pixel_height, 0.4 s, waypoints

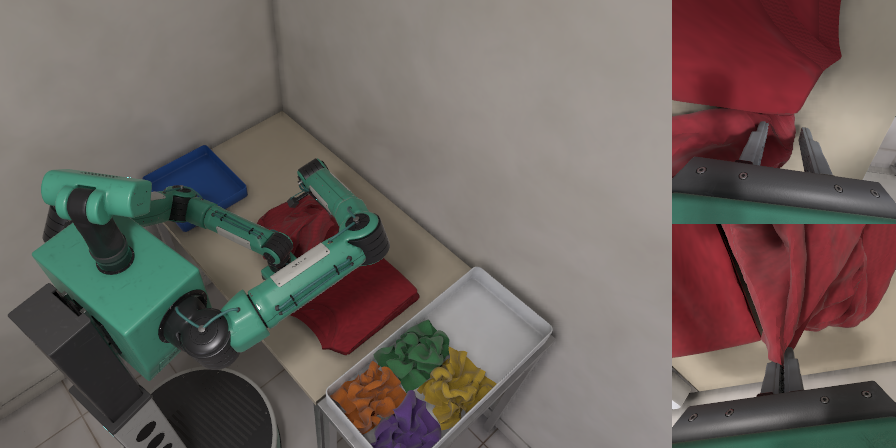R -24 1352 1109, 20 97 17, -64 0 77, 3. L -172 1512 927, 0 100 0, -77 0 -64, 40. Base. Camera 1543, 0 79 61, 100 0 0

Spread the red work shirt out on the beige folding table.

R328209191500500500497 L282287020500500500500 B500500500
